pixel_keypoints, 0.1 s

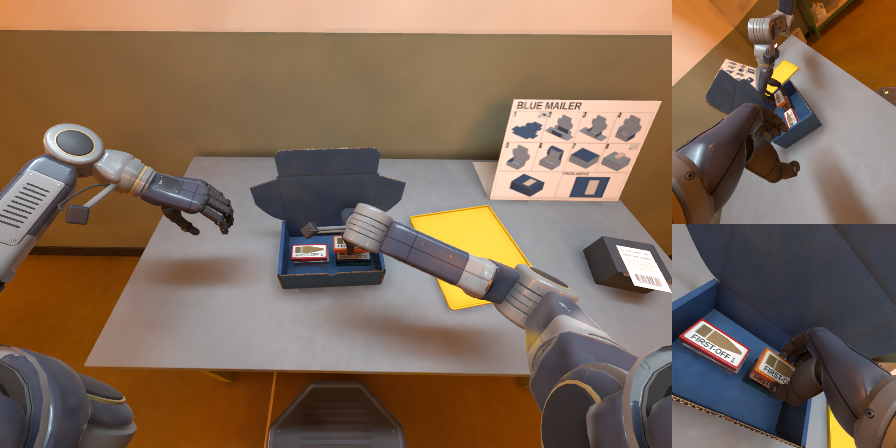R 33 43 676, 0 61 79, -5 -79 61, 39, tips 16 19 124, 21 72 125, 4 72 125, -13 72 122, -28 67 109. L -268 10 560, 14 59 79, -99 10 10, 51, tips 15 -14 124, 21 -80 125, 4 -81 125, -12 -81 122, -28 -83 109. Base. Head 0 53. Camera 655, 0 -60 -80

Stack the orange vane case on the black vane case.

R514491540513544543511523528t501524494i500487497m500493498r500496499l500500500 L338447500357508500391503499t500500500i500500500m500500500r500500500l500500500 B500500500
